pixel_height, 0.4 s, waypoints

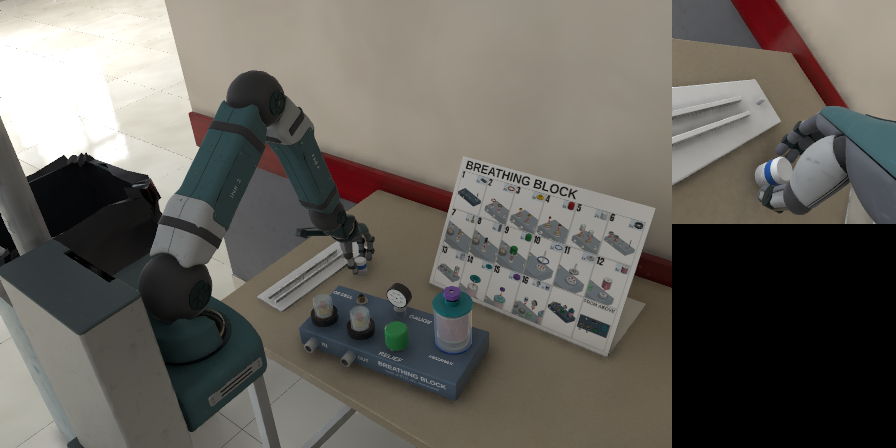R -56 965 1314, 8 100 -4, 43 0 90, 42, tips 15 19 124, 21 75 125, 4 76 125. Base. Camera 996, -6 54 84, 99 12 0

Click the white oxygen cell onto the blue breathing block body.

R359261031500500500485t500508501i500491500m500491501 B500500500
